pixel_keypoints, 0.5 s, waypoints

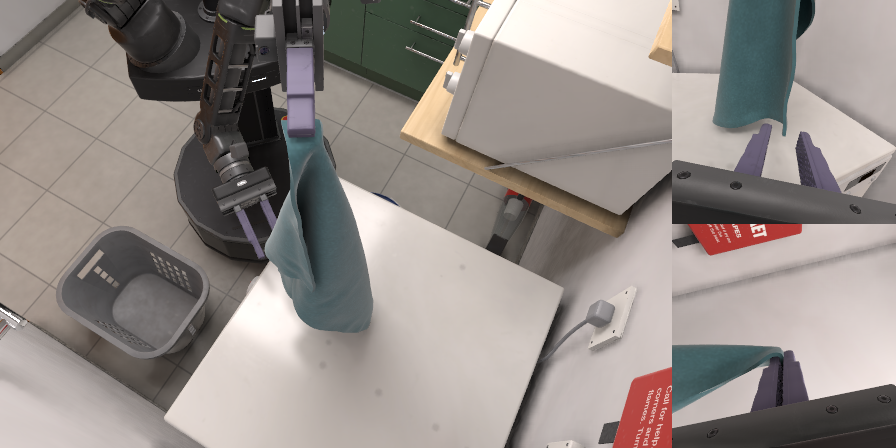R -32 -88 461, 4 88 -47, 1 -47 -88, 3. L -122 44 939, 43 89 -15, -90 40 -17, 32. Camera 1810, 1 -44 -90

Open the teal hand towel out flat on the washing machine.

R464219500465365495464346504 L419486491433579489456564488
